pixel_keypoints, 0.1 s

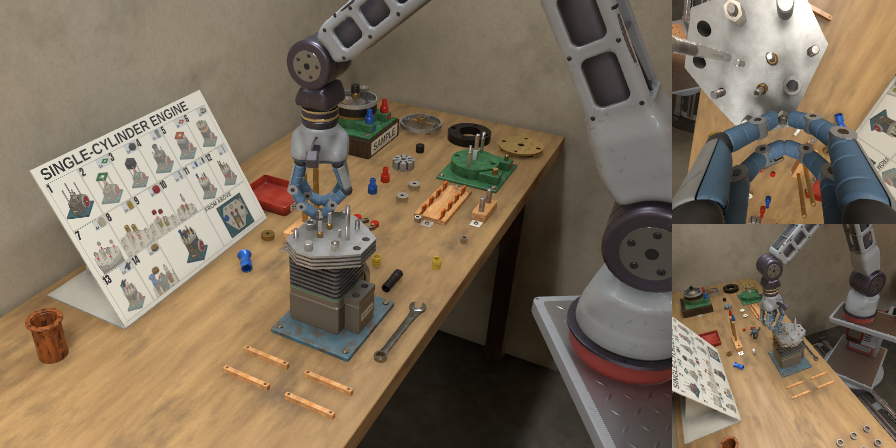R -26 -32 1165, -1 86 52, -99 -6 9, 6, tips 19 -11 144, 18 10 144, -18 4 142, -18 -4 142. Base. Camera 761, 0 -86 -52

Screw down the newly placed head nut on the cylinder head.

R488374497493474494484469500t499536474i500451455m500455456r500545456 B500500500
